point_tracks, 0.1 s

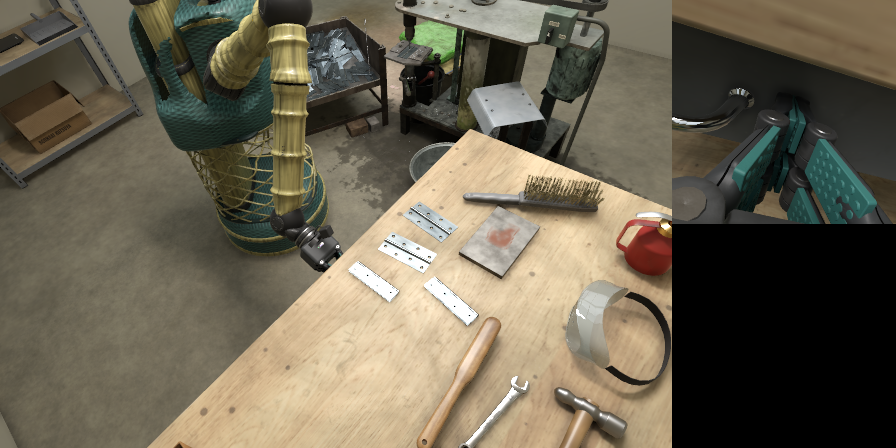R 45 141 1014, 73 66 -20, -68 62 -39, 0. Camera 1673, -13 -62 -77
0: (317.9, 248.1, 1.038)
1: (356.5, 278.8, 1.018)
2: (351.0, 284.5, 1.010)

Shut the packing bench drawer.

0: (319.5, 249.1, 1.036)
1: (358.2, 279.9, 1.016)
2: (352.7, 285.6, 1.008)
